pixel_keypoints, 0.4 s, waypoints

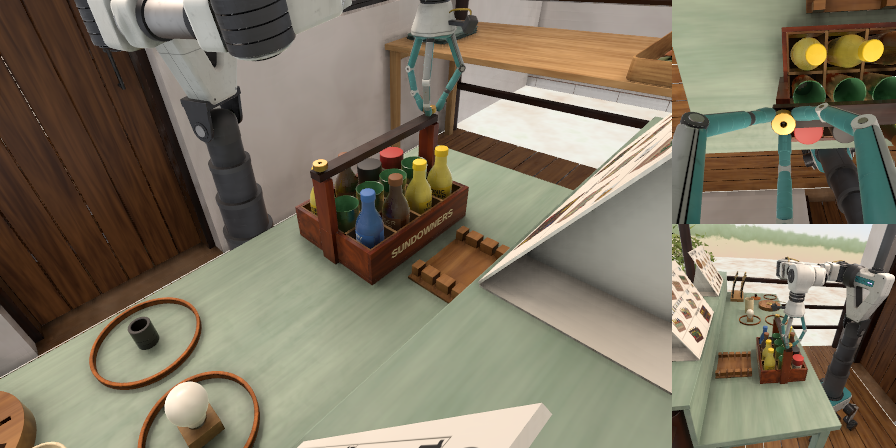R 202 -250 855, 10 80 60, -98 17 -6, 21, tips 0 -17 198, 14 8 199, -15 10 199. Base. Camera 566, -9 -79 -60

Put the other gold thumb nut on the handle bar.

R595237501598327490587323512t499513496i477491492m521486491 B500500500
